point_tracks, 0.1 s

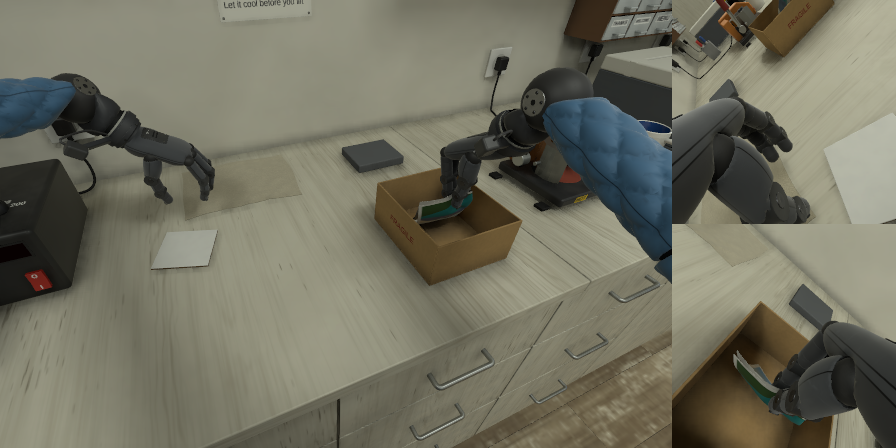R 204 -45 596, 2 79 61, -40 -55 73, 0, tips 17 41 125, 24 53 126, 6 51 126, -13 48 121. L -289 -58 666, 3 74 68, -97 18 -16, 50, tips 17 -14 123, 27 -80 125, 6 -80 125, -16 -80 121. Camera 456, 0 -77 -64
0: (468.8, 130.0, 0.523)
1: (457.4, 199.5, 0.589)
2: (449.8, 193.7, 0.604)
3: (0.017, 0.041, 0.125)
4: (0.024, 0.053, 0.126)
5: (0.006, 0.051, 0.126)
6: (-0.013, 0.048, 0.121)
10: (161.8, 136.5, 0.585)
11: (165.5, 196.1, 0.660)
12: (203.2, 190.0, 0.672)
13: (0.017, -0.014, 0.123)
14: (0.027, -0.080, 0.125)
15: (0.006, -0.080, 0.125)
16: (-0.016, -0.080, 0.121)

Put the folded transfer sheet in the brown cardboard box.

0: (464.6, 149.9, 0.541)
1: (454.2, 215.2, 0.607)
2: (446.8, 209.1, 0.622)
3: (0.019, 0.058, 0.119)
4: (0.023, 0.042, 0.122)
5: (0.006, 0.046, 0.123)
6: (-0.012, 0.048, 0.121)
10: (161.7, 136.6, 0.585)
11: (165.4, 196.2, 0.660)
12: (203.2, 190.1, 0.671)
13: (0.017, -0.013, 0.123)
14: (0.026, -0.080, 0.125)
15: (0.006, -0.080, 0.124)
